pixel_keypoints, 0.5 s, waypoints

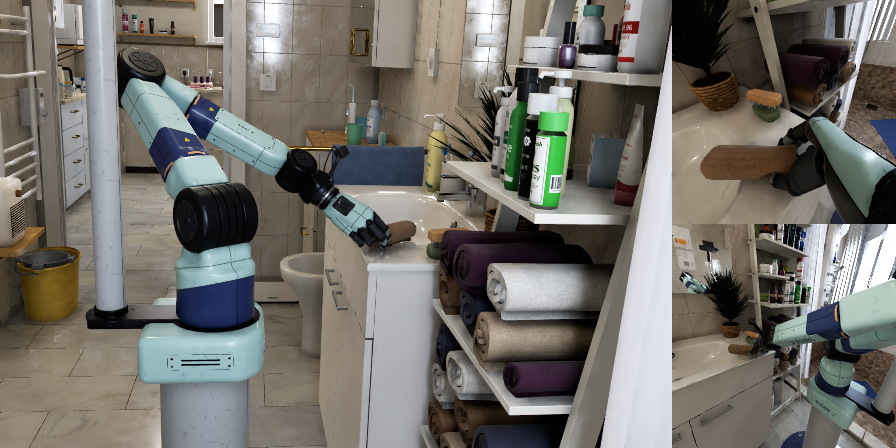R 95 32 1523, 52 64 56, 57 22 -79, 26, tips 14 22 126, 24 64 127, 6 61 127, -10 41 65, -22 39 59. Camera 472, 4 -97 -25

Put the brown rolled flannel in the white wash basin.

R526478458549530456558535463t502511498i499494498m500493498r500500499l501500499
